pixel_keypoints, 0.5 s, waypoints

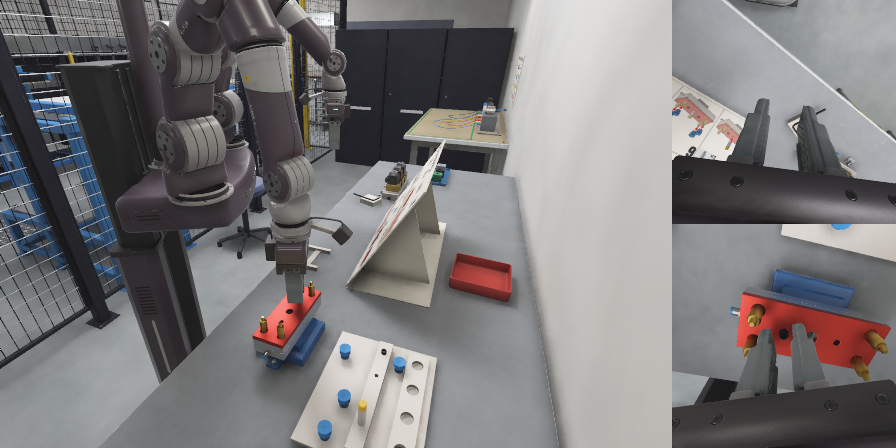R -75 126 635, -1 88 47, 2 47 -88, 19. L -6 -245 1039, -1 88 47, -9 -47 88, 30. Base. Camera 1353, 0 -89 -47

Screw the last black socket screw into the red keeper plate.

R466480444466561452471582444 L497317500496376500498382500 B501500501
